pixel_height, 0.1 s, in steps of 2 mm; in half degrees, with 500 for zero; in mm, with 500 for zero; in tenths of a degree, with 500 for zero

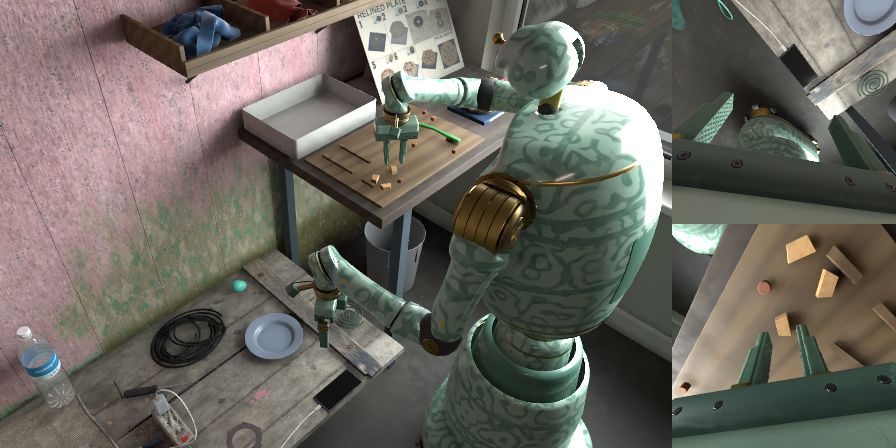R 155 875 1271, 1 100 0, -100 1 -9, 30. L -23 1116 896, 0 100 0, 16 0 99, 110. Base. Camera 1746, 0 66 75, 100 0 0

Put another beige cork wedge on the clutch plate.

R393158436500500500500 L328323315 B500500500
